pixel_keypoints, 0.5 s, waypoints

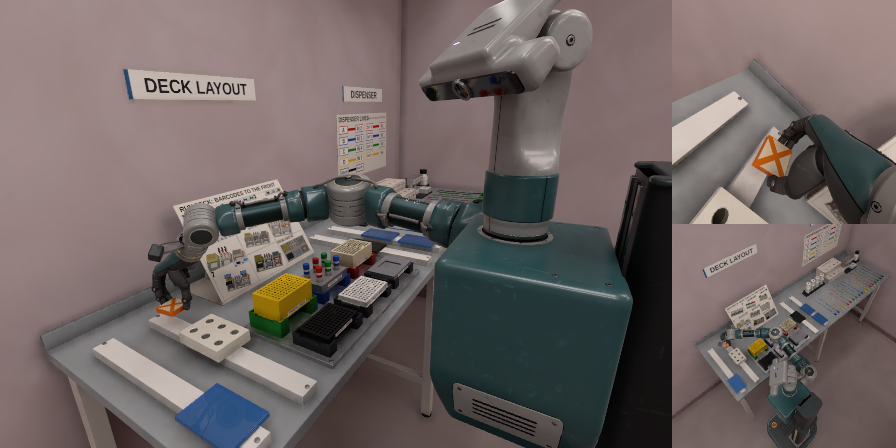R -377 182 818, 3 95 31, -91 -10 41, 47, tips 15 13 124, 24 75 126, 7 75 125, -10 41 57, -21 40 52. Base. Camera 489, -4 -95 -30

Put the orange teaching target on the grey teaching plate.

R340520499357595502341590495t501519497i499491499m500491498r499502498l500502498 B500500500
